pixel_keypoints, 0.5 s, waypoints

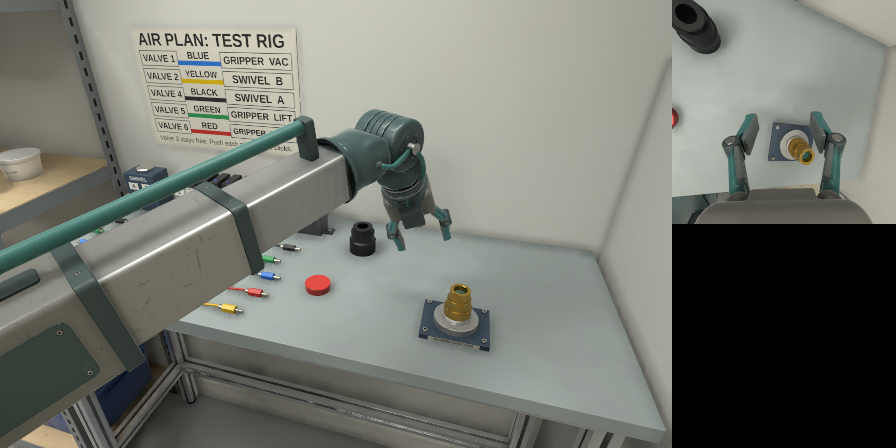R 148 22 710, 35 58 73, 94 -25 -25, 66. Camera 494, -2 -87 -49

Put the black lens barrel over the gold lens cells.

R545407624535506556570469632
